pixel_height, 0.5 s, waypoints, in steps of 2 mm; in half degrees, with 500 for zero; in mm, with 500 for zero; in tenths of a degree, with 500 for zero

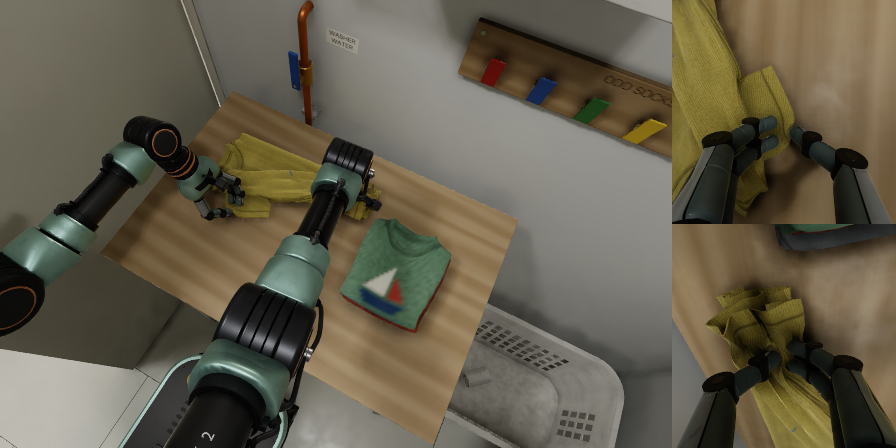R 26 783 406, -1 97 23, -52 19 -83, 7, tips 0 -12 144, 12 12 145, -12 12 146. L -215 789 390, 36 93 -7, -47 12 -87, 12, tips 0 15 145, 12 -15 146, -12 -13 145. Base. Camera 1608, 2 91 40, 100 -2 0

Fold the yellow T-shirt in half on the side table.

R340198412500500500493t500513494i500489496m500489496 L230205408500500500488t500483493i500514495m500511496 B500500500
